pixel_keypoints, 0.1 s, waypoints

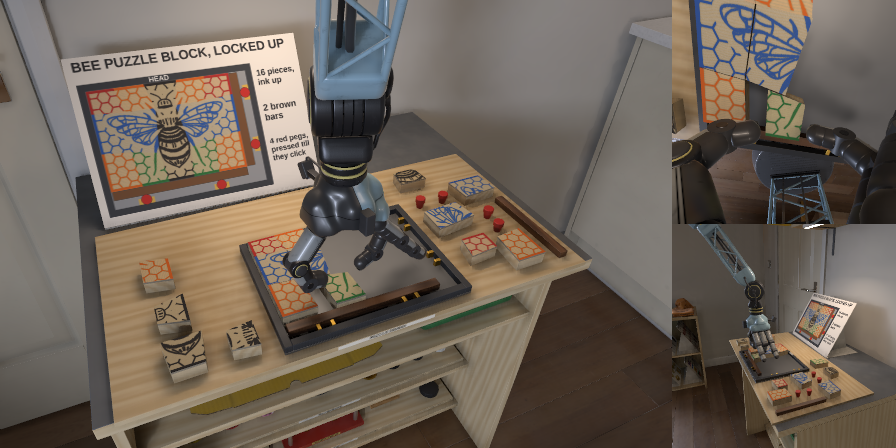R 8 74 764, -1 78 62, 85 -32 42, 48, tips 0 -37 158, 30 122 159, 0 34 160, -30 123 159. Camera 591, 1 -79 -62

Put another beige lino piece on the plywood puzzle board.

R506493516485597516523574513t500500500i500502499m500501501r500503497
